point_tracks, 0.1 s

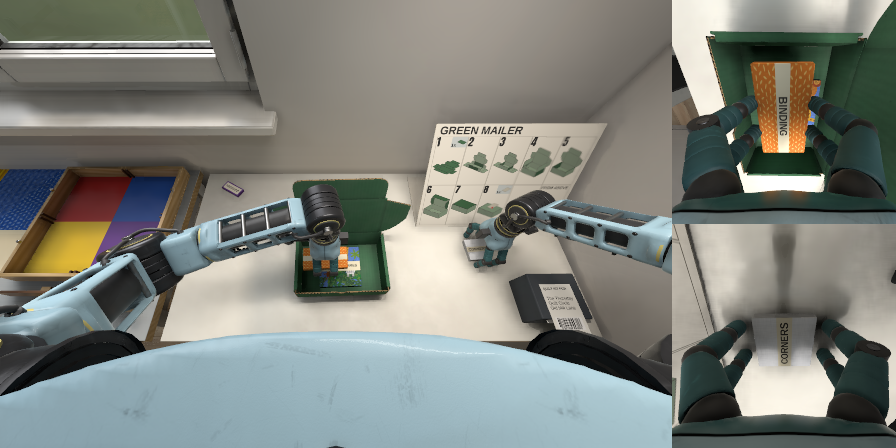R 416 72 727, 1 47 88, 7 88 -47, 78, tips 19 -47 131, 19 47 131, -19 47 131, -19 -46 131. L -25 82 618, -1 48 88, -3 -88 47, 49, tips 19 31 130, 19 -34 131, -19 -33 131, -19 32 131. Base. Head 0 62. Camera 1473, 0 -47 -88
0: (501.5, 229.2, 0.621)
1: (471.9, 232.5, 0.750)
2: (483.4, 263.6, 0.704)
3: (0.019, -0.047, 0.131)
4: (0.019, 0.047, 0.131)
5: (-0.019, 0.047, 0.131)
6: (-0.019, -0.046, 0.131)
10: (323.5, 235.0, 0.513)
11: (324.8, 243.2, 0.635)
12: (325.2, 269.4, 0.602)
13: (0.019, 0.031, 0.130)
14: (0.019, -0.034, 0.131)
15: (-0.019, -0.033, 0.131)
16: (-0.019, 0.032, 0.131)
base: (0.000, 0.000, 0.000)
head: (-0.001, 1.083)

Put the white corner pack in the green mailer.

0: (501.4, 229.2, 0.621)
1: (471.9, 232.5, 0.750)
2: (483.3, 263.6, 0.705)
6: (-0.019, -0.047, 0.131)
10: (339.6, 240.1, 0.539)
11: (338.3, 249.3, 0.658)
12: (339.1, 268.9, 0.633)
13: (0.019, 0.014, 0.126)
14: (0.019, -0.004, 0.122)
15: (-0.019, -0.004, 0.123)
16: (-0.019, 0.004, 0.123)
